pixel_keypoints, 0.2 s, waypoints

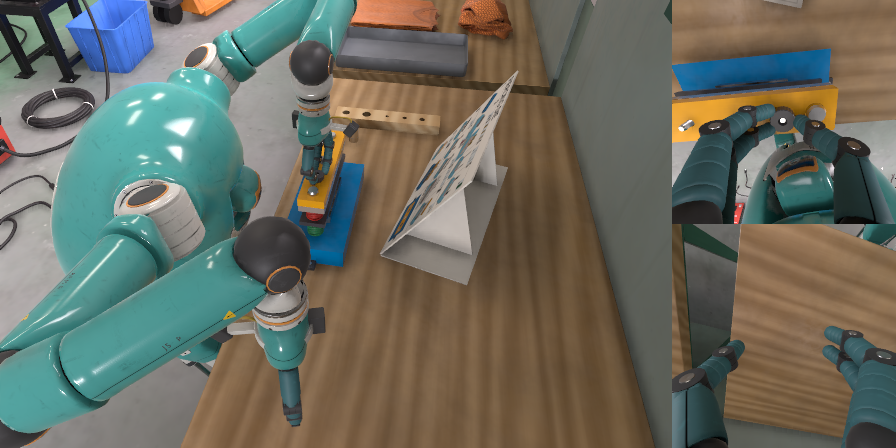R -57 195 610, 1 71 70, -13 -69 71, 86, tips 0 -52 145, 12 51 147, -12 51 147. L -39 -105 959, 1 70 71, -33 67 -66, 19, tips 0 19 145, 12 -18 146, -12 -16 146. Base. Camera 784, -1 -70 -71

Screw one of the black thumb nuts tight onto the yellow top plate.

R448646500459788497453669503t500500500i500500500m500500500 L477346499476425508484418492t500468482i500524488m500524488 B500500500
